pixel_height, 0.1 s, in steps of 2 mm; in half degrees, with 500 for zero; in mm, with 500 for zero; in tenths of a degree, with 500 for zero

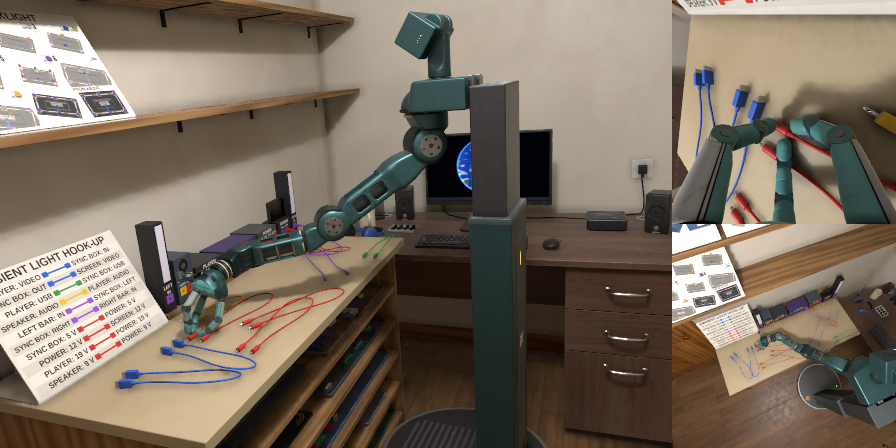R -419 587 1332, -36 79 -49, 47 61 64, 20, tips 0 -20 153, 16 9 152, -16 9 152. Base. Camera 1426, -2 25 97, 100 9 0

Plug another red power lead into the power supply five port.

R194331417500500500502i501501501m498501501 B500500500
